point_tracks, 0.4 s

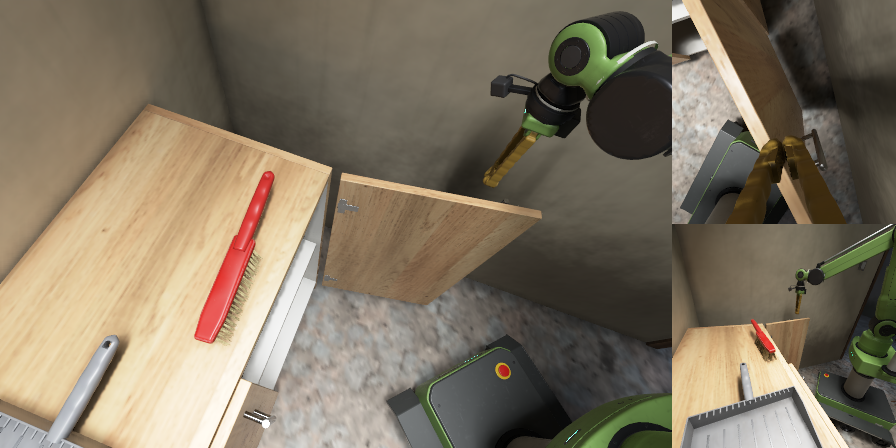R 291 -89 668, -12 50 86, 38 -78 50, 0. Camera 1384, 9 -44 -90
0: (530.2, 128.0, 0.565)
1: (491.7, 179.0, 0.663)
2: (493.4, 171.3, 0.673)

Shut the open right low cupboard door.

0: (509.7, 149.1, 0.643)
1: (479.2, 191.8, 0.742)
2: (480.3, 184.5, 0.752)
